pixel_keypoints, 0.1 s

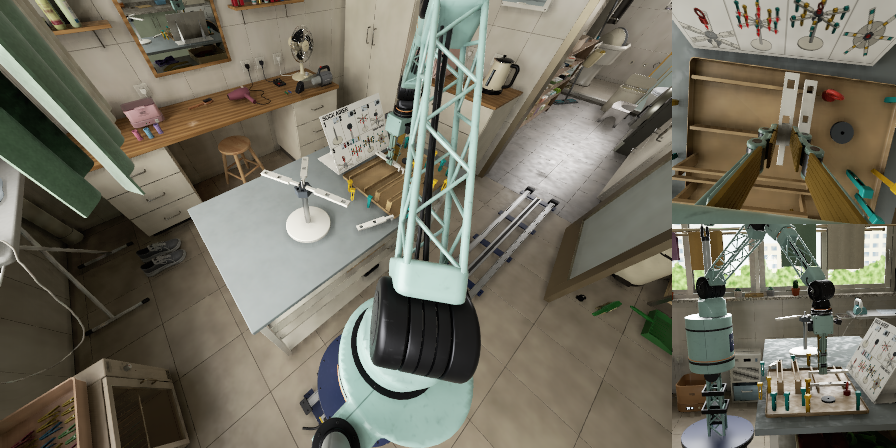R 294 -339 1165, 0 60 80, 79 -49 37, 25. Base. Camera 1643, 0 -61 -79

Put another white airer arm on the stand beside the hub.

R561360477555395482558392474 B500500500
